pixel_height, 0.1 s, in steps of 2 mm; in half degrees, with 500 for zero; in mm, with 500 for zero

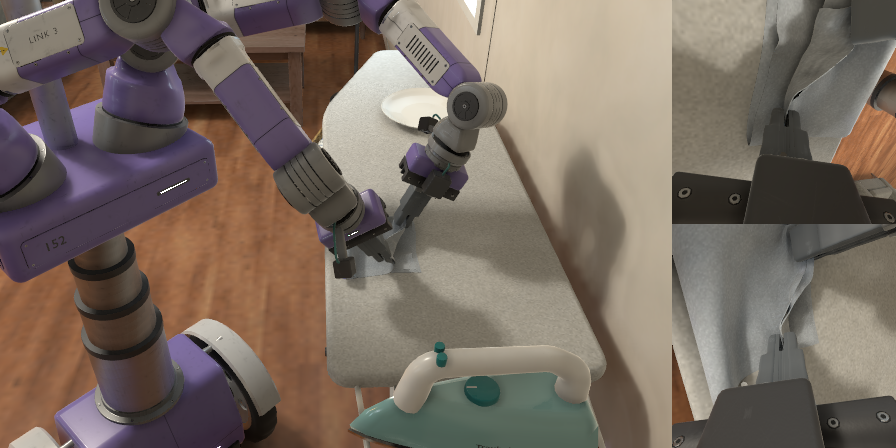R 69 615 749, 46 81 36, 87 -50 2, 2. L 114 622 844, -43 90 -1, -90 -43 -2, 2. Camera 1533, 0 60 80, 100 0 0

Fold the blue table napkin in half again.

R383253455500500500498 L407220451500500500498
